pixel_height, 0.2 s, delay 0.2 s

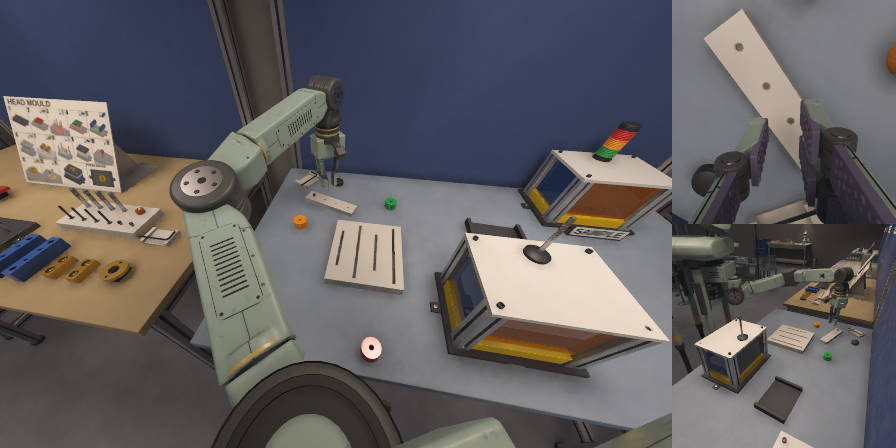R -22 399 594, 1 100 -1, -88 0 -47, 21. Base. Camera 501, 0 70 71, 100 0 0

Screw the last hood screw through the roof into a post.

R313183066501461501500 B500500500
